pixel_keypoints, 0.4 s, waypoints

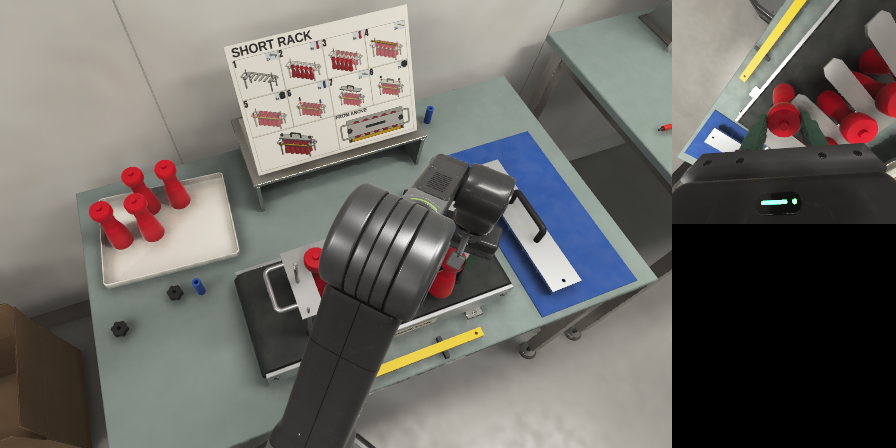R 230 67 950, -1 51 86, -93 -33 18, 48. Base. Camera 1082, 1 -50 -87

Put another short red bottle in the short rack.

R622480519623534518595520516 B500500500
